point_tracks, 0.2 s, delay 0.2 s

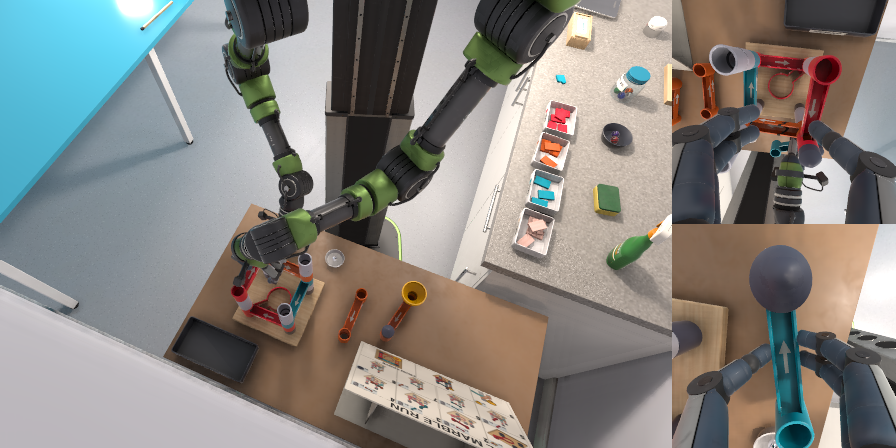R -168 39 1325, -22 36 91, 14 -91 40, 21, tips 0 -18 144, 12 20 146, -12 20 146. L -185 114 1032, 1 47 88, -92 -33 19, 49, tips 0 34 145, 12 -32 146, -12 -32 146. Base. Camera 2065, 3 -45 -89
0: (286.0, 221.3, 1.216)
1: (280.4, 241.3, 1.316)
2: (282.9, 229.4, 1.333)
3: (0.000, -0.018, 0.144)
4: (0.012, 0.020, 0.146)
5: (-0.012, 0.020, 0.146)
10: (250.6, 249.1, 0.926)
11: (247.2, 264.8, 1.038)
12: (272.1, 274.6, 1.025)
13: (0.000, 0.034, 0.145)
14: (0.012, -0.032, 0.146)
15: (-0.012, -0.032, 0.146)
base: (0.000, 0.000, 0.000)

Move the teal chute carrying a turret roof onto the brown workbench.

0: (284.1, 225.4, 1.245)
1: (279.3, 242.6, 1.349)
2: (280.7, 235.2, 1.359)
3: (0.000, -0.001, 0.137)
4: (0.012, 0.004, 0.140)
5: (-0.012, 0.003, 0.140)
10: (234.1, 247.7, 0.961)
11: (232.8, 262.7, 1.073)
12: (256.8, 272.3, 1.060)
